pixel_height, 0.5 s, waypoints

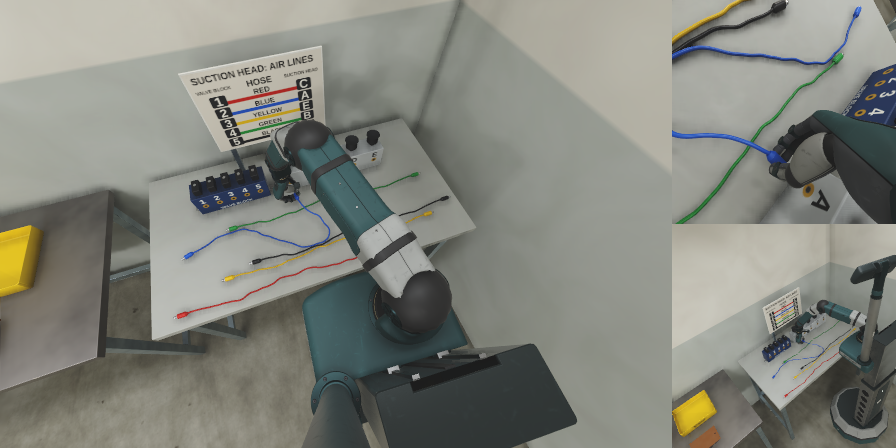R -165 872 591, 51 81 31, -76 58 -27, 11, tips 15 35 124, 23 61 125, 6 61 125. Base. Head -15 62. Camera 928, 0 88 47, 100 0 0

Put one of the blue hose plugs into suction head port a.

R291187056501501500489t502523491i498488496m499489495 B500500500
